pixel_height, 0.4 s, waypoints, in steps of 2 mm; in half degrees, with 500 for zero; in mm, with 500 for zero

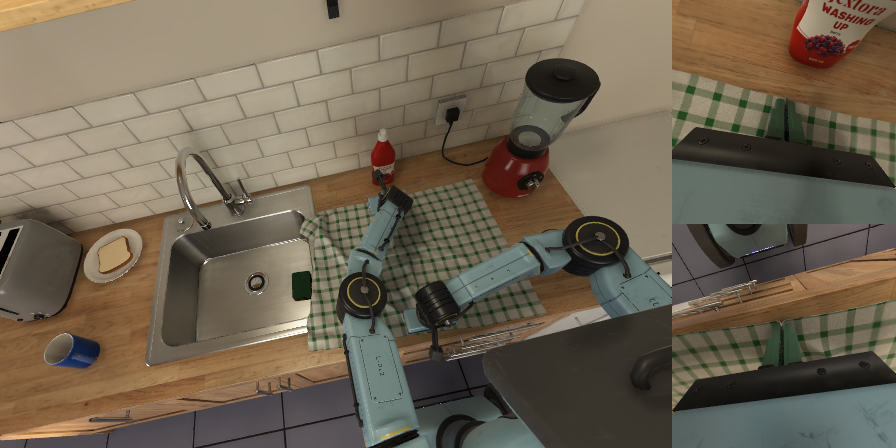R 121 849 194, 0 100 1, -98 0 -18, 3. L 43 845 595, -12 80 59, 98 1 19, 2. Camera 1773, -11 85 52, 99 13 0

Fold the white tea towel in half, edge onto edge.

R426324480500500500497 L381194481500500500498
